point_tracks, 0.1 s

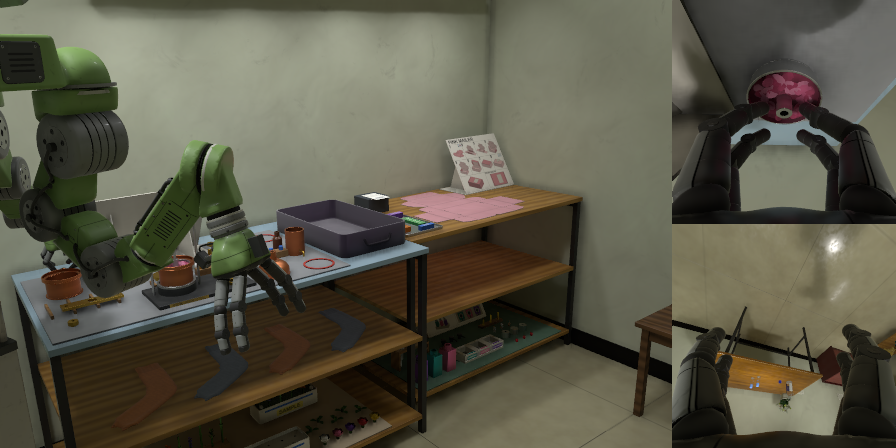R -110 154 916, 33 94 8, 50 -25 83, 126, tips 18 -74 147, 18 74 147, -18 74 147, -18 -74 147. L -920 139 2000, -21 79 58, -82 18 -54, 32, tips 19 24 147, 18 -24 146, -18 -24 147, -18 24 147. Base. Camera 1454, -4 -96 -26
0: (236.6, 250.1, 0.906)
1: (233.1, 342.9, 0.855)
2: (290.0, 305.9, 0.977)
3: (0.018, -0.074, 0.147)
4: (0.018, 0.074, 0.147)
5: (-0.018, 0.074, 0.147)
6: (-0.018, -0.074, 0.147)
10: (58.8, 236.8, 1.931)
11: (52.5, 266.2, 1.986)
12: (69.1, 262.9, 2.014)
13: (0.019, 0.024, 0.147)
14: (0.018, -0.024, 0.146)
15: (-0.018, -0.024, 0.147)
16: (-0.018, 0.024, 0.147)
base: (0.000, 0.000, 0.000)

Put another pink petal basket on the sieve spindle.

0: (236.7, 250.0, 0.907)
1: (233.2, 342.8, 0.856)
2: (290.1, 305.8, 0.977)
10: (58.8, 236.8, 1.931)
11: (53.9, 265.9, 1.989)
12: (67.9, 263.1, 2.012)
13: (0.019, 0.018, 0.147)
14: (0.018, -0.019, 0.146)
15: (-0.018, -0.019, 0.147)
16: (-0.018, 0.019, 0.147)
